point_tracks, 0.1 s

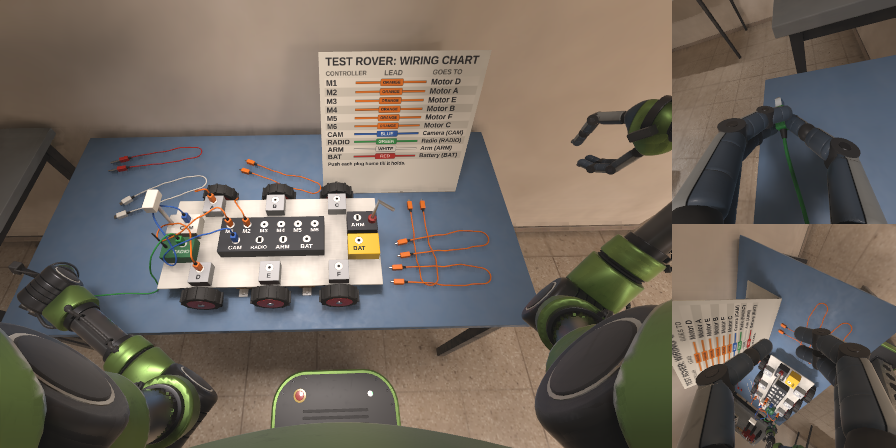R 489 -145 636, -24 11 96, 42 91 0, 24, tips 0 -22 145, 12 20 147, -12 20 146. L -720 184 781, -77 46 44, 4 -66 75, 0, tips 0 10 144, 12 0 143, -12 -13 148. Base. Head -1 60. Camera 1647, 0 -50 -87
0: (657.7, 124.6, 0.521)
1: (579.5, 139.1, 0.636)
2: (588.9, 159.6, 0.636)
3: (0.000, -0.022, 0.145)
4: (0.012, 0.020, 0.147)
5: (-0.012, 0.020, 0.146)
10: (55.4, 280.6, 0.728)
11: (39.0, 295.9, 0.789)
12: (32.9, 302.9, 0.774)
13: (0.000, 0.010, 0.144)
14: (0.012, 0.000, 0.143)
15: (-0.012, -0.013, 0.148)
base: (0.000, 0.000, 0.000)
head: (-0.026, 1.047)

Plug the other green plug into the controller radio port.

0: (658.1, 124.8, 0.521)
1: (579.8, 139.2, 0.637)
2: (589.2, 159.7, 0.637)
3: (0.000, -0.021, 0.145)
10: (69.5, 276.8, 0.711)
11: (42.7, 285.9, 0.762)
12: (34.8, 291.9, 0.745)
13: (0.000, 0.001, 0.141)
14: (0.012, 0.000, 0.142)
15: (-0.012, 0.004, 0.141)
